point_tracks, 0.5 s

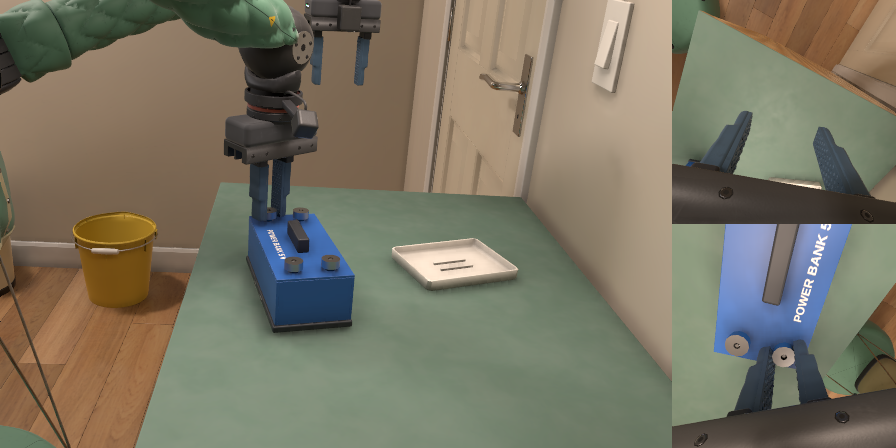R -86 -20 918, -7 92 38, -73 21 -65, 20. L 3 -235 1147, -7 92 38, 96 -4 29, 60. Camera 416, 7 -92 -38
0: (271.9, 115.2, 0.873)
1: (280.2, 204.2, 0.931)
2: (255.5, 210.2, 0.905)
10: (342.8, -2.6, 1.102)
11: (360.7, 76.2, 1.158)
12: (312.7, 75.3, 1.135)

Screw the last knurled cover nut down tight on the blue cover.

0: (272.6, 114.9, 0.873)
1: (281.9, 208.6, 0.916)
2: (255.8, 205.4, 0.920)
10: (342.7, -2.4, 1.102)
11: (360.6, 76.3, 1.159)
12: (312.6, 75.5, 1.136)
